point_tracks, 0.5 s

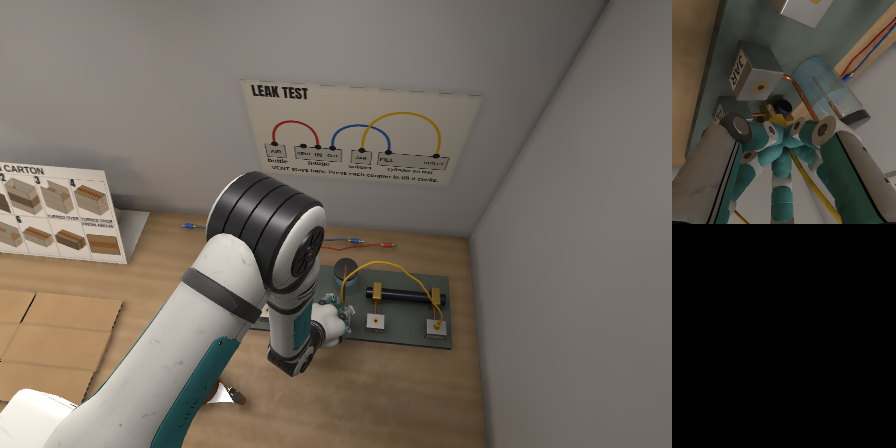R 9 218 965, 38 -10 92, 42 -87 -26, 10, tips 0 -12 144, 9 -3 143, 10 9 145, -9 9 145, -9 -3 143. Base. Camera 1069, 0 -53 -85
0: (318.5, 327.2, 0.855)
1: (336.1, 315.4, 0.969)
2: (341.2, 305.7, 0.961)
3: (0.000, -0.012, 0.144)
4: (0.009, -0.003, 0.143)
5: (0.010, 0.009, 0.145)
6: (-0.009, 0.009, 0.145)
7: (-0.009, -0.003, 0.143)
base: (0.000, 0.000, 0.000)

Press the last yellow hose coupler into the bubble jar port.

0: (318.9, 328.3, 0.867)
1: (337.0, 315.0, 0.980)
2: (340.4, 308.6, 0.974)
3: (0.000, -0.008, 0.142)
4: (0.004, -0.001, 0.140)
5: (0.002, 0.003, 0.140)
6: (-0.002, 0.003, 0.140)
7: (-0.004, -0.001, 0.140)
